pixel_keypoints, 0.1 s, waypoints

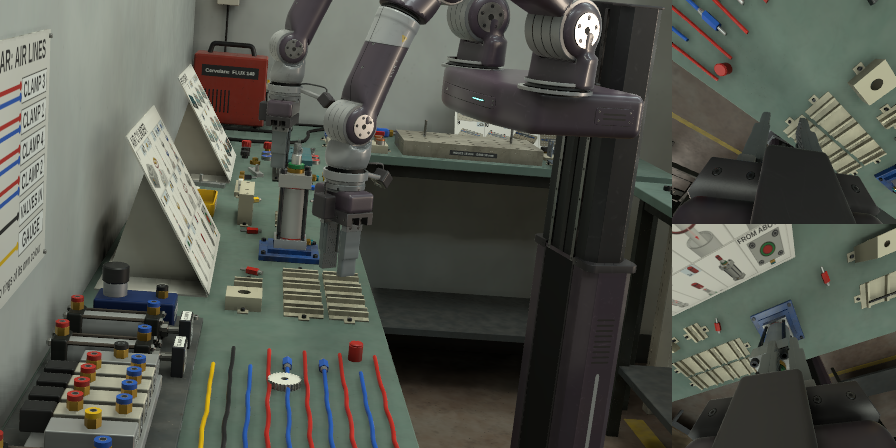R -112 -126 2095, -9 97 23, 14 -21 97, 17. L 2 63 1653, -9 97 23, -57 -24 78, 39. Base. Camera 543, 9 -97 -22

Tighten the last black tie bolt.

R448315499444407499443402499 L507447500 B500499500
